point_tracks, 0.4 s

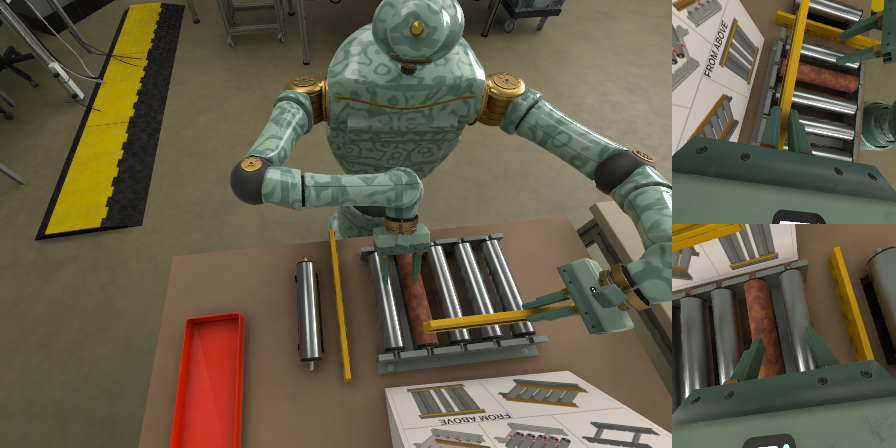R 146 121 689, 7 91 40, -99 9 -4, 57. L 362 161 557, -57 47 68, -10 -86 50, 11. Base. Camera 1583, -2 -50 -87
0: (400.0, 228.5, 0.641)
1: (416.0, 274.6, 0.691)
2: (382.4, 278.1, 0.688)
10: (609.6, 290.4, 0.476)
11: (528.7, 302.5, 0.565)
12: (536.1, 319.6, 0.550)
base: (0.000, 0.000, 0.000)

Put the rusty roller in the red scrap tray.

0: (419.8, 232.8, 0.651)
1: (436.0, 278.1, 0.699)
2: (401.1, 282.1, 0.696)
10: (609.9, 290.1, 0.475)
11: (530.2, 305.3, 0.562)
12: (534.9, 316.3, 0.552)
